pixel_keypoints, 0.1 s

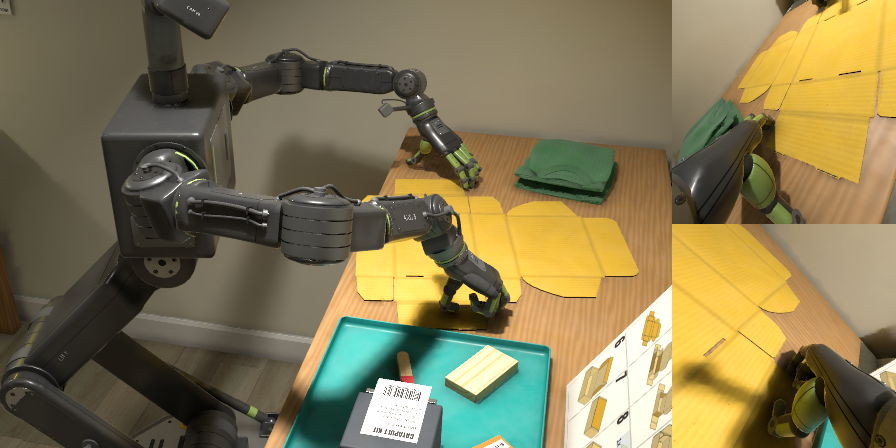R 234 158 1490, -8 86 50, 100 7 4, 25, tips 16 19 106, 16 75 107, 6 44 74, -10 40 66, -21 39 60. L 229 -102 1938, 1 86 52, -71 -36 61, 96, tips 15 36 106, 21 -130 107, 4 -131 108, -12 -131 104, -31 -125 84. Base. Camera 1732, -2 -86 -50

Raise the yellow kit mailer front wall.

R636547500614633500636635500t500500500i500500500m500500501r500500500l501500500 L599360500576419501616445501t500500500i501500501m500504502r500501500l500500499 B500500500
